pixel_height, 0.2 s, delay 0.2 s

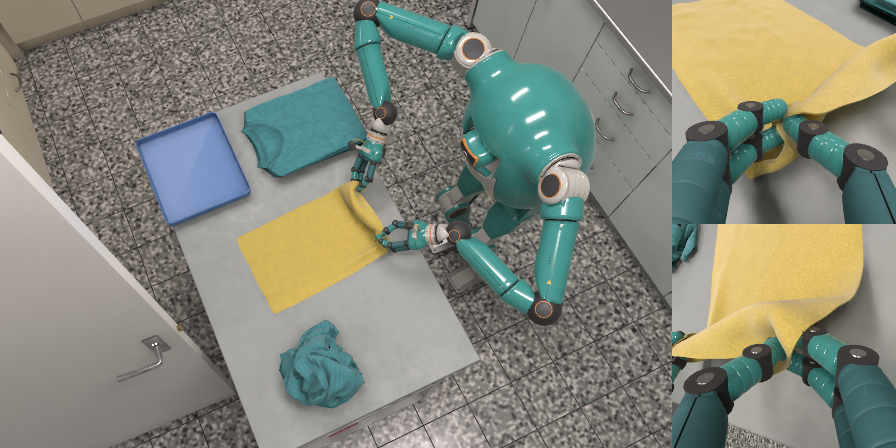R 56 1730 888, -33 63 -70, -43 56 71, 0, tips 0 -6 147, 12 4 147, -12 4 148. L 124 1734 721, -86 48 16, 19 0 98, 0, tips 0 8 146, 12 -6 148, -12 -6 147. Base. Camera 1794, -1 92 40, 100 1 0

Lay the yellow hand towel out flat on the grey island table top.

R365184049502499501500t500519489i500485492m500484492 L388235045500499501501t500482490i500515493m500513494 B500500500
